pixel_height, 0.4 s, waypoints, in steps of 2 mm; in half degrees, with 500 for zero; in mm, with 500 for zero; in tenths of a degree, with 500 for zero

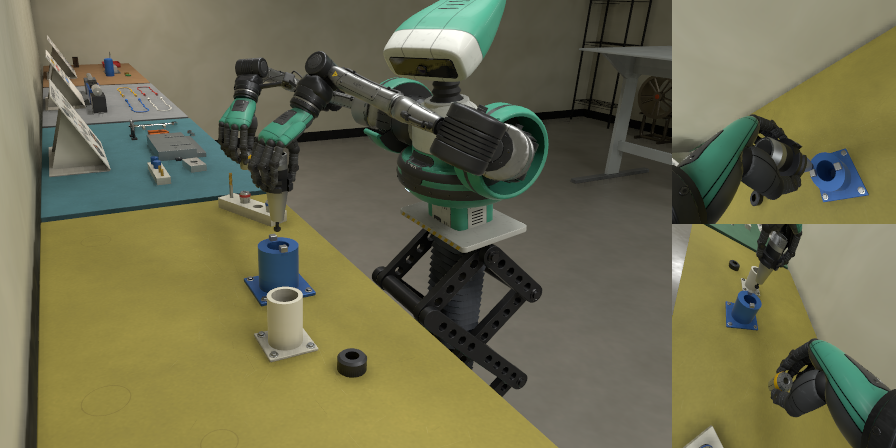R -213 370 1354, 0 100 1, -22 1 -98, 21, tips 16 28 124, 21 64 126, 3 63 126, -12 56 122, -27 58 109. L -109 333 1063, 1 100 0, 79 -1 61, 55, tips 16 -13 125, 21 -82 125, 4 -83 126, -12 -75 122, -27 -78 109. Base. Camera 1443, 1 37 93, 100 -2 0

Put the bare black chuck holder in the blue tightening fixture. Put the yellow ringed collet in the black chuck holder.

R241152547500495500485t501526491i499481493m502490496r500500500l500500500 L276211516500521501485t504456486i499527494m500515497r501502500l500499500 B500500500
